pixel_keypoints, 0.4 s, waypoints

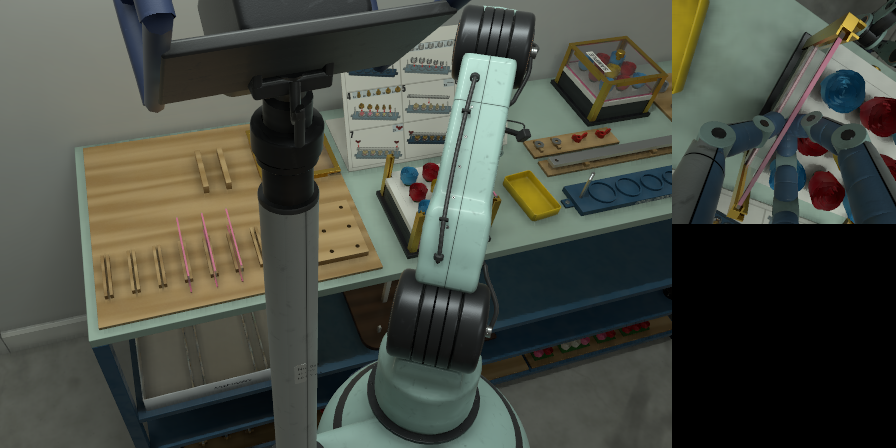R 302 -110 1332, 5 81 58, -95 22 -23, 0, tips 0 -8 146, 5 5 145, -5 5 146. Base. Camera 1030, 7 -65 -75

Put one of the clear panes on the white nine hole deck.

R645346501644421501636424501t500499500i501500500m499500500 B500500500
